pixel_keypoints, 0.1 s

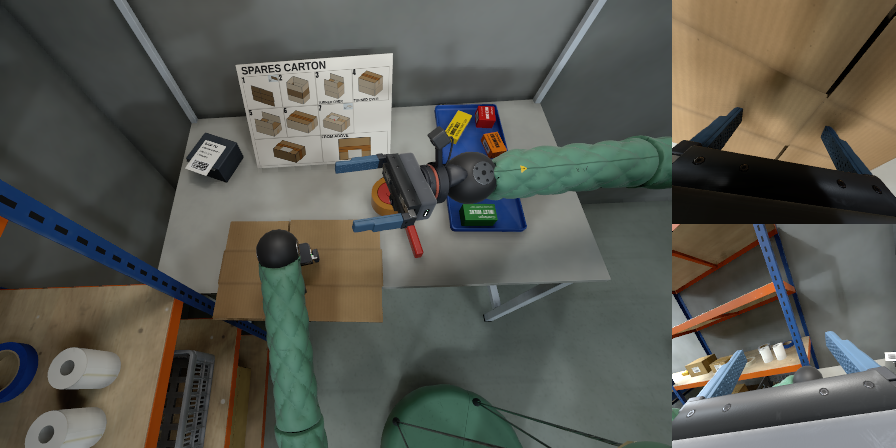R 24 -47 518, -97 15 -17, -22 -81 54, 110. L -112 104 869, 3 24 97, -98 20 -2, 110. Base. Camera 845, -6 -44 -90

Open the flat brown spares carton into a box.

R580462523517494501508425551 L450549506433566506483550504 B500500500
